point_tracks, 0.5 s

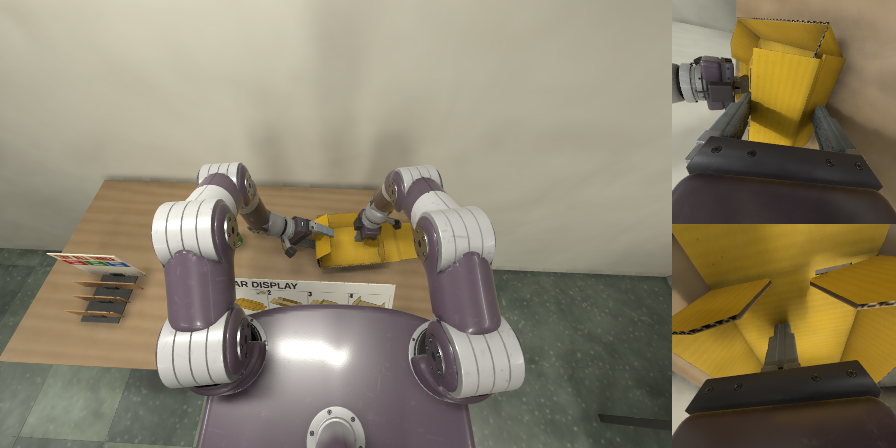R 83 51 1011, -25 50 83, 9 86 -50, 0. L -49 49 941, 76 26 59, -64 45 63, 85. Base. Camera 915, 0 -51 -86
0: (369.8, 219.9, 0.912)
1: (357.7, 234.6, 1.016)
2: (358.4, 239.6, 1.006)
10: (289.6, 228.8, 0.870)
11: (311.2, 244.0, 0.974)
12: (330.3, 231.0, 0.908)
base: (0.000, 0.000, 0.000)

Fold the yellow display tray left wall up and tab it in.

0: (369.4, 221.4, 0.920)
1: (357.1, 235.9, 1.024)
2: (357.9, 240.8, 1.014)
10: (302.0, 223.3, 0.854)
11: (310.5, 242.1, 0.965)
12: (335.3, 233.2, 0.928)
